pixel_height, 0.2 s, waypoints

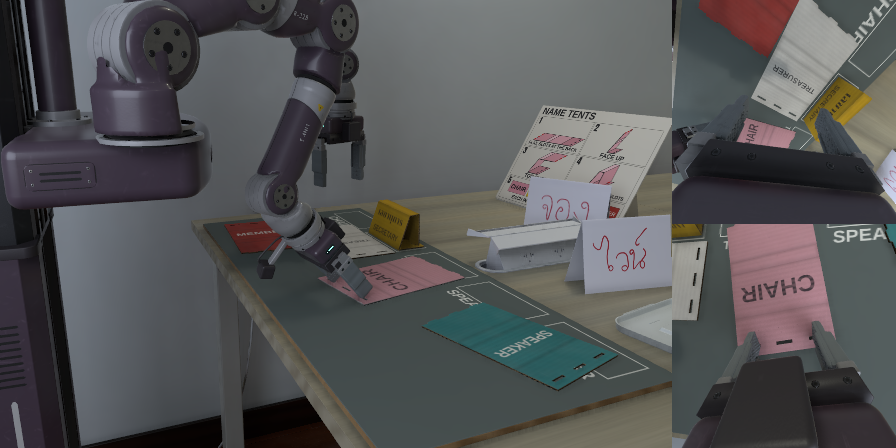R 22 372 972, 53 76 36, 56 1 -83, 76. L 7 238 1215, 0 100 0, 73 0 68, 94. Base. Camera 400, 0 27 96, 100 0 0

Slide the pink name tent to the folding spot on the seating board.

R340285027499488500499 L338176163500500500500 B500500500
